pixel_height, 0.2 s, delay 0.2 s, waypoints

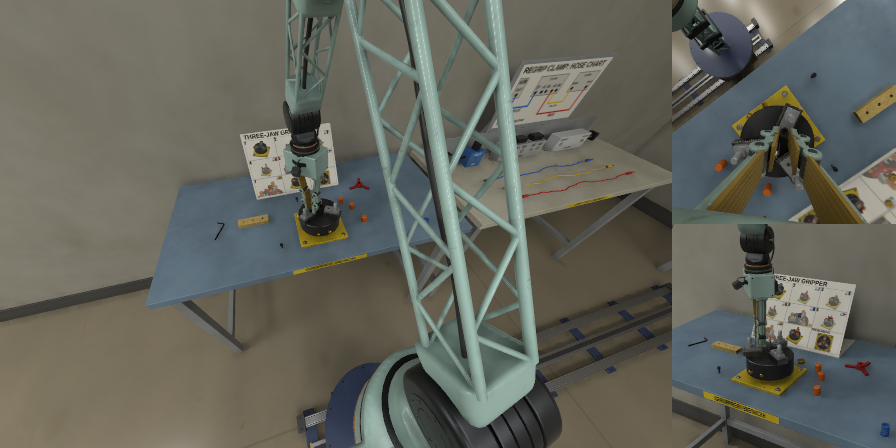R -95 599 636, 0 100 0, -88 0 48, 19. Camera 745, 0 74 67, 100 0 0

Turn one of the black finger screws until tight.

R309204146501436500481
